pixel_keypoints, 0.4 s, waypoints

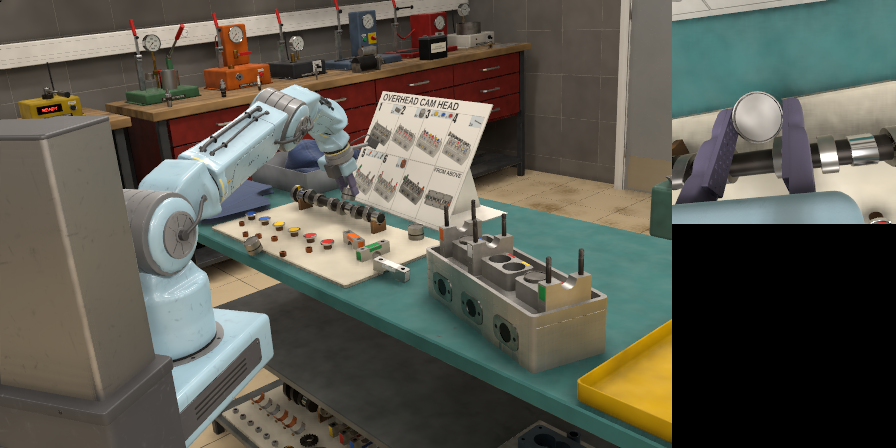R 42 -83 1704, 34 81 48, 60 20 -77, 34. Base. Camera 535, -9 -94 -32

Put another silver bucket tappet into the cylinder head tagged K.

R496351467511415464520420465 B500500500
